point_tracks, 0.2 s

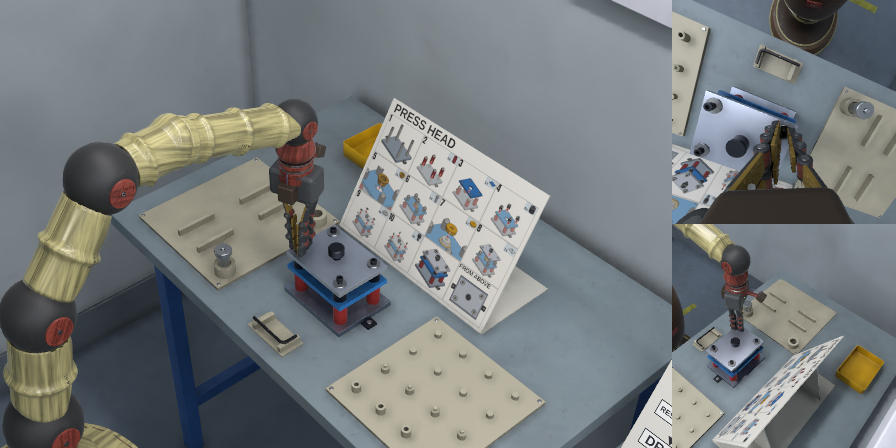R -71 33 2022, 1 76 65, -90 -27 33, 10. Base. Camera 1470, -1 -76 -65
0: (296.2, 191.5, 1.945)
1: (305.2, 242.5, 2.017)
2: (291.2, 238.1, 2.027)
base: (0.000, 0.000, 0.000)

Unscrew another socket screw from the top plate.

0: (296.4, 191.2, 1.945)
1: (304.6, 242.0, 2.018)
2: (292.0, 238.1, 2.027)
